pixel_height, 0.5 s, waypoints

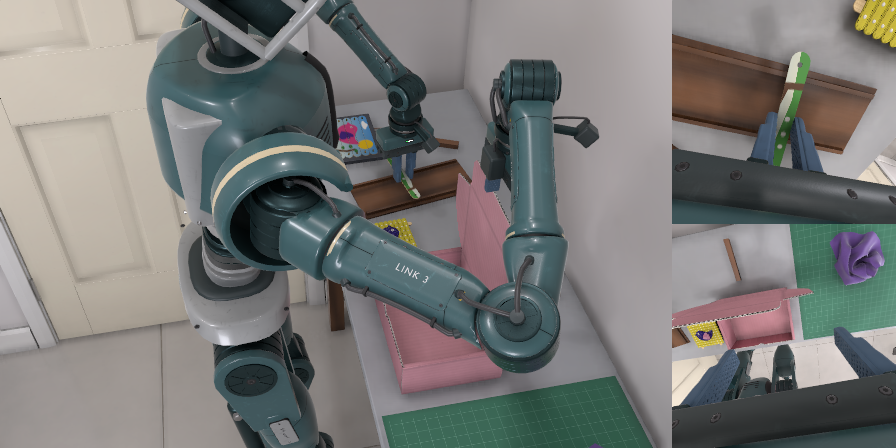R 217 754 801, 0 100 0, 23 0 -97, 110. L 109 1091 1282, 0 100 0, -94 0 -35, 17. Base. Camera 1141, -2 69 72, 100 3 0

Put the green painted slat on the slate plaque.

R508210386 L340129064501517500496 B500500500
